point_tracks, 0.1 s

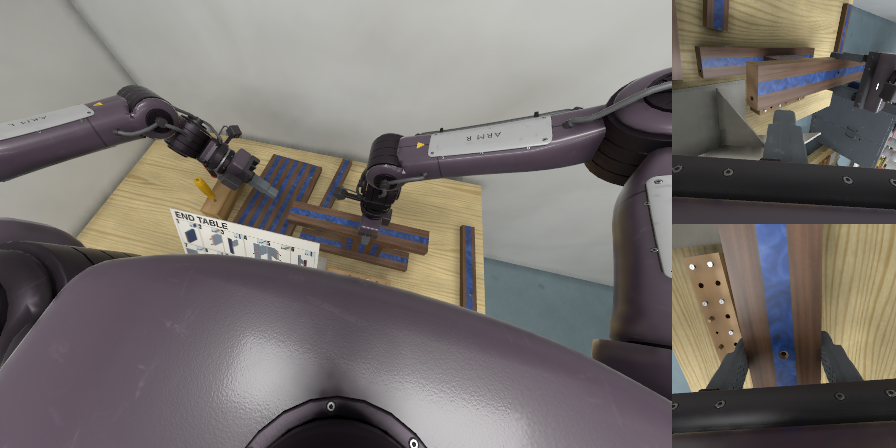R 90 16 641, 0 43 90, 25 -87 42, 64. L -165 -82 580, 68 47 56, 68 -14 -71, 0. Base. Camera 791, 0 -43 -90
0: (372.9, 207.8, 0.533)
1: (363.5, 241.8, 0.623)
2: (369.1, 216.0, 0.658)
10: (227.1, 162.6, 0.512)
11: (273.2, 190.4, 0.572)
12: (269.5, 192.3, 0.587)
base: (0.000, 0.000, 0.000)

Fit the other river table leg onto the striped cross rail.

0: (372.7, 209.0, 0.537)
1: (362.6, 246.2, 0.623)
2: (369.7, 213.8, 0.668)
10: (227.2, 162.3, 0.513)
11: (273.2, 190.1, 0.572)
12: (269.5, 192.0, 0.587)
